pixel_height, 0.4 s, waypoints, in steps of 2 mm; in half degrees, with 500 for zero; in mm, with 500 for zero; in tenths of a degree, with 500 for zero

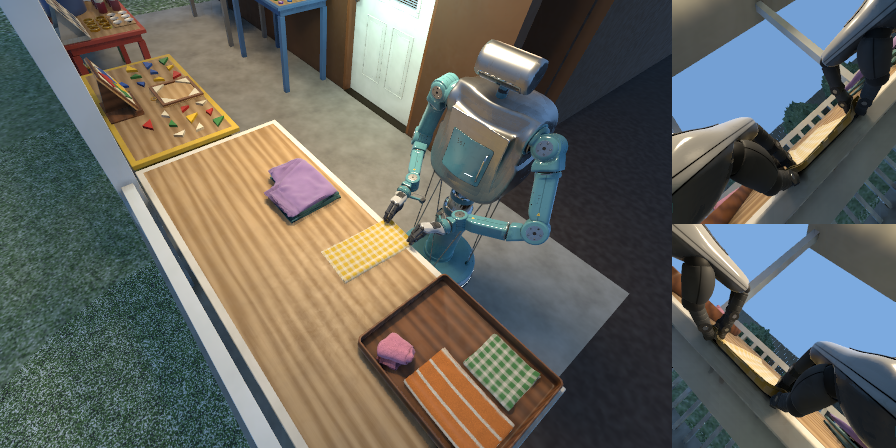R 272 1155 984, -44 69 -57, -42 -72 -55, 0, tips 14 38 125, 19 51 126, 4 48 126. L 354 1154 871, -66 70 -27, 65 72 26, 0, tips 15 -35 125, 21 -49 125, 4 -46 125. Base. Camera 1970, 3 77 64, 100 -4 0

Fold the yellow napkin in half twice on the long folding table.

R387219408500500500500t503519493i501486494m501493496 L410239410t500489497i499507497m500502500
